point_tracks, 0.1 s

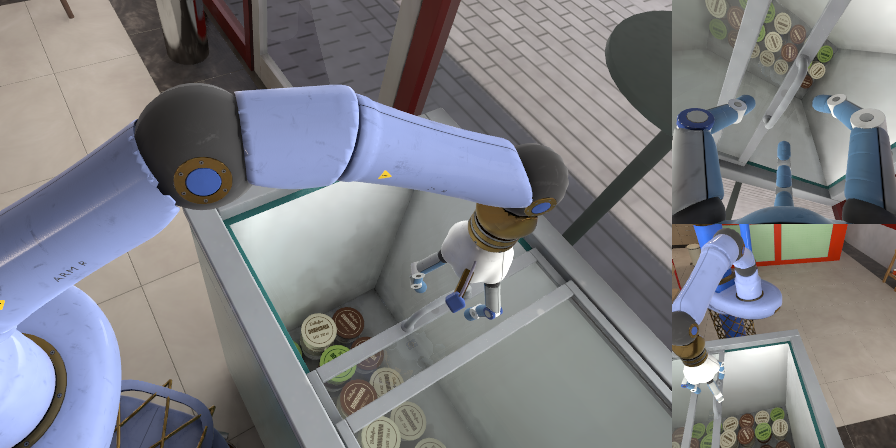R 170 92 695, -11 55 83, -50 -75 43, 73, tips 0 -45 146, 39 22 146, -39 22 146. Camera 1548, 11 -55 -83
0: (480.9, 244.1, 0.596)
1: (471.0, 312.3, 0.675)
2: (432.3, 260.8, 0.715)
3: (0.000, -0.045, 0.146)
4: (0.039, 0.022, 0.146)
5: (-0.039, 0.022, 0.146)

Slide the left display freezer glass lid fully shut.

0: (478.2, 246.6, 0.602)
1: (468.8, 314.0, 0.681)
2: (430.4, 262.6, 0.722)
4: (0.039, 0.023, 0.146)
5: (-0.039, 0.023, 0.146)
